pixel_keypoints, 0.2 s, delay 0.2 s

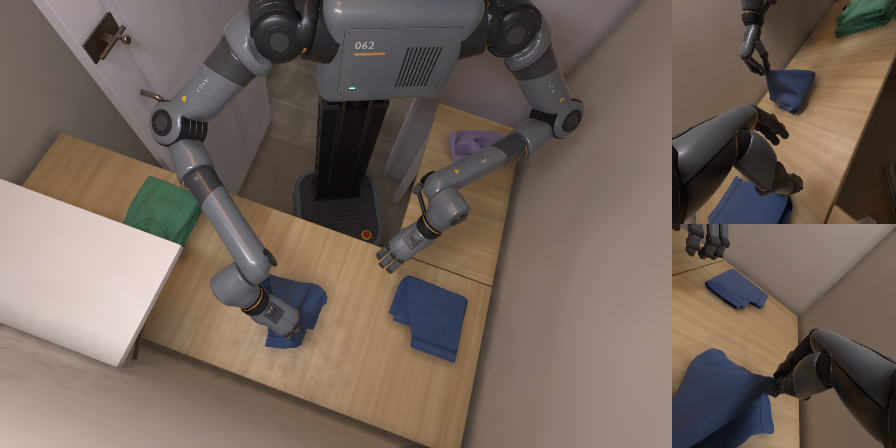R -120 240 903, -3 41 91, 85 49 -19, 0, tips 16 38 125, 24 51 125, 6 52 126, -13 47 121. L 155 73 989, -10 31 94, 76 -59 28, 59, tips 17 -9 124, 27 -84 125, 6 -85 125, -16 -85 121. Base. Camera 1887, 8 -33 -94

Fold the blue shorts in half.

R446631495449643495456648495t503529488i499483493m500489495r499501500 L567520500564526499546550501t500500500i500500500m500500500r500500500 B500500500
